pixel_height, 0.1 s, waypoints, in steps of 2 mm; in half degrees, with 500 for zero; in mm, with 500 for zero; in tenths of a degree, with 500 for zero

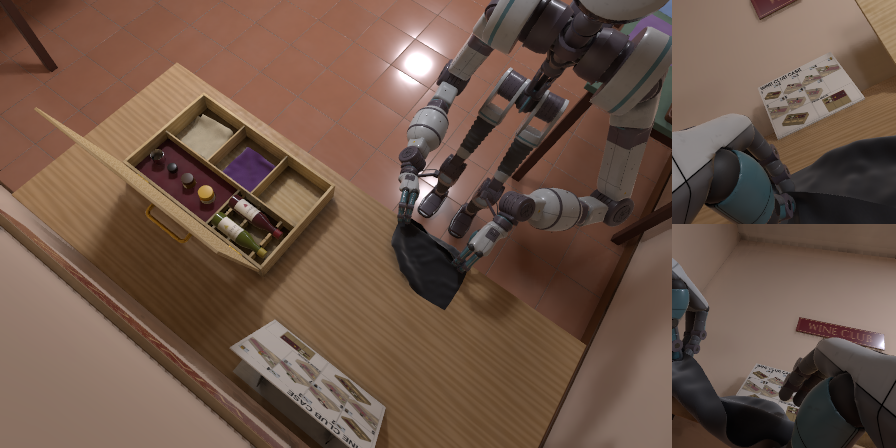R 356 1376 631, -14 43 -89, -28 -88 -38, 62, tips 22 18 153, 30 98 155, 6 102 154. L 508 1322 457, -39 86 -32, 47 49 74, 0, tips 22 -51 152, 30 -69 154, 6 -71 153. Base. Camera 2197, 7 91 40, 100 -8 0

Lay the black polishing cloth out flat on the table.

R406216412499500501499t499500500i500498500m500497500 L458261437500500500501t500499500i500501500m500501500
